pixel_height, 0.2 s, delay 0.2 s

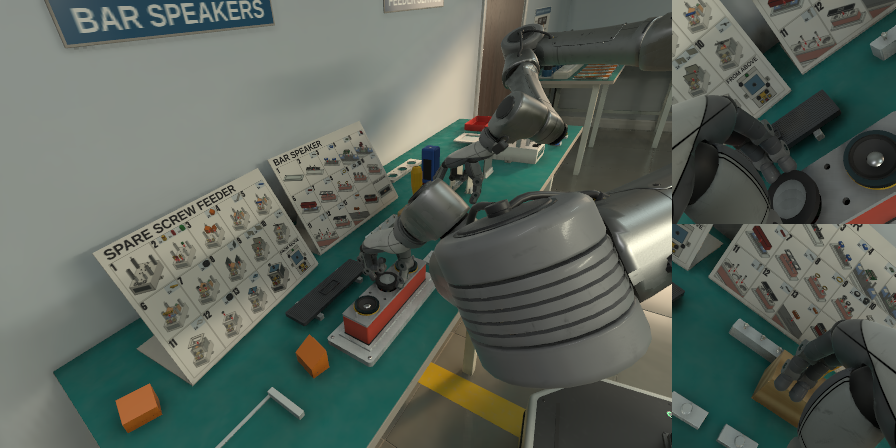R 261 406 806, -1 100 0, -78 -1 63, 59, tips 13 14 134, 25 89 135, 7 88 135, -11 44 71. L 57 474 597, 0 100 4, 78 2 -63, 44, tips 14 -20 134, 25 -81 136, 7 -81 135, -11 -45 64. Base. Camera 565, -5 49 87, 99 11 0

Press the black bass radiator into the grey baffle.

R456195159500500500501t499500500i500500500m500500500r500500500 L387278086500500500485t501494499i499503499m499502499r500500500 B500500500
